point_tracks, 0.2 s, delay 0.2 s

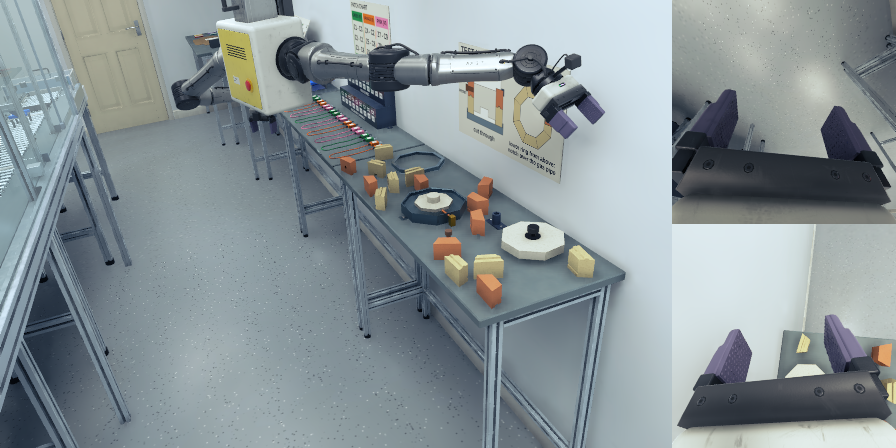R 529 -220 1146, 54 79 -30, -82 41 -39, 82. L -329 -433 2446, 11 87 48, 88 14 -46, 94. Base. Camera 1636, -12 -87 -48
0: (544.2, 81.6, 1.182)
1: (595.8, 113.0, 1.166)
2: (565.6, 129.1, 1.126)
10: (258.7, 103.0, 2.389)
11: (273.7, 129.3, 2.420)
12: (253.3, 127.9, 2.472)
base: (0.000, 0.000, 0.000)

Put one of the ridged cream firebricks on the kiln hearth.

0: (548.5, 81.8, 1.168)
1: (601.0, 113.7, 1.150)
2: (571.2, 128.4, 1.107)
10: (258.7, 103.0, 2.389)
11: (273.7, 129.2, 2.420)
12: (253.4, 127.9, 2.472)
